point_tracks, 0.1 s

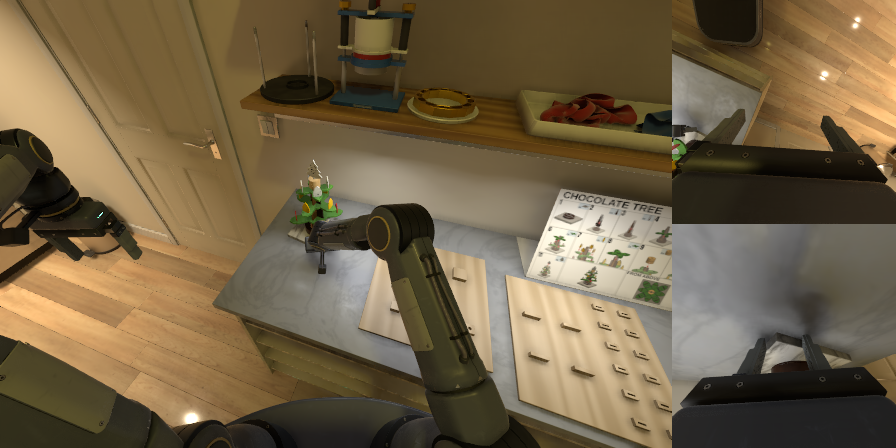R -49 88 943, -5 25 97, -99 7 -7, 52. L -473 60 536, 0 70 71, -100 2 -2, 110. Base. Camera 1611, 0 -70 -71
0: (321.5, 241.4, 0.827)
1: (331.5, 246.5, 0.946)
2: (311.6, 248.1, 0.941)
10: (61.1, 208.7, 0.450)
11: (72.4, 252.8, 0.534)
12: (136.7, 251.5, 0.537)
base: (0.000, 0.000, 0.000)

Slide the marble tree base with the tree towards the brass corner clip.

0: (321.9, 239.7, 0.833)
1: (331.7, 244.9, 0.951)
2: (312.1, 246.3, 0.946)
10: (61.3, 208.6, 0.451)
11: (72.5, 252.7, 0.534)
12: (136.7, 251.5, 0.537)
